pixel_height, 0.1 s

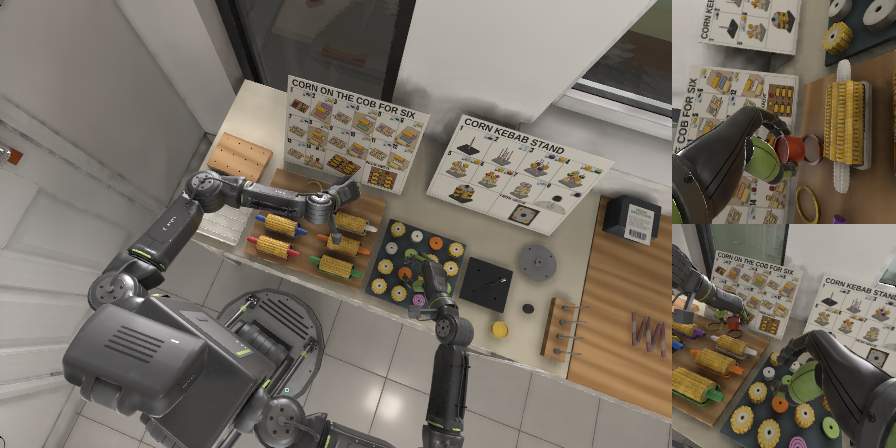R 194 987 140, -42 86 28, 26 -18 95, 28, tips 15 25 124, 23 68 125, 6 68 125, -10 40 66, -21 39 59. L 18 1076 393, -17 90 40, -91 1 -41, 41, tips 15 -19 124, 24 -74 125, 6 -76 125, -11 -43 56, -22 -41 51. Base. Camera 1159, 0 96 26, 100 0 0

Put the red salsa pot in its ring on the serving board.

R407269172500500500499t499500500i500500500m500501500r500500500l500500499 L342195064500500500485t501481496i499510498m500510498r500501500l500500500 B500500500
